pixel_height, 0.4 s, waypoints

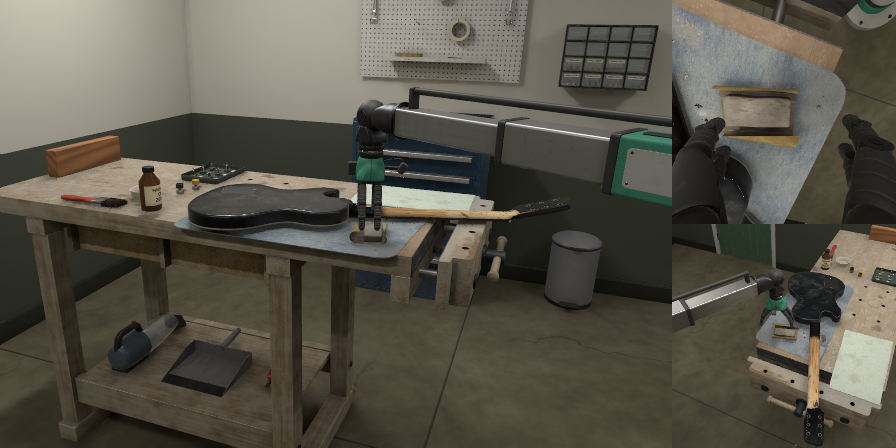R 87 435 1331, 0 100 0, -2 0 -100, 126, tips 18 -74 147, 18 74 147, -18 74 147, -18 -74 147. Camera 508, 0 33 95, 100 -1 0

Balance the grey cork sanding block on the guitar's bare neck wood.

R374209073500503499500
